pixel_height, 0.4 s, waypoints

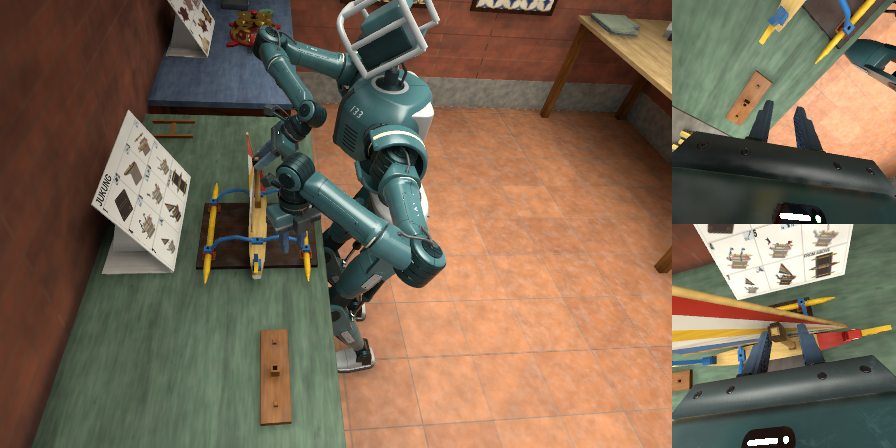R -140 809 1048, -67 74 -7, -11 0 99, 37. L -25 781 714, 0 100 0, 85 0 53, 30. Base. Camera 1062, 7 70 71, 100 -9 0

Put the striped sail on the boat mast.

R259159256500500500503 L292243281500500500500 B500500500
